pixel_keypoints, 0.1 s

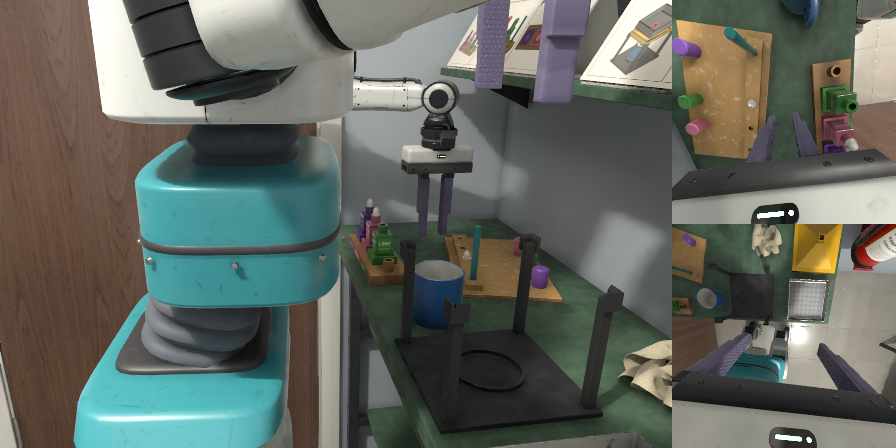R 149 -119 443, 0 95 32, 6 32 -95, 128. L 194 9 1082, -1 95 32, -99 4 -15, 30. Base. Camera 427, 1 -95 -32

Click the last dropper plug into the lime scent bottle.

R696095500649277500718293500 L611431494596520494619517494 B500500500
